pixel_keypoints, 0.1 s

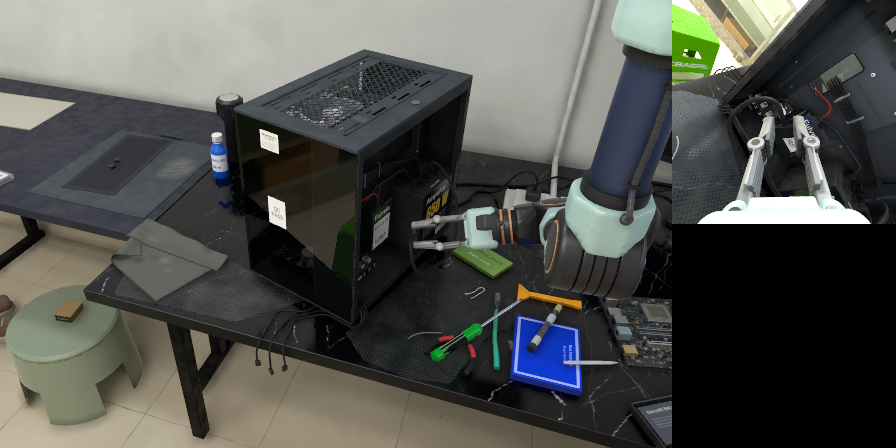R 157 20 1021, -95 10 29, -8 -99 10, 23. Base. Camera 789, 1 -82 -58

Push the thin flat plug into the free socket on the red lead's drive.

R652505502585517502586496504 B500500500
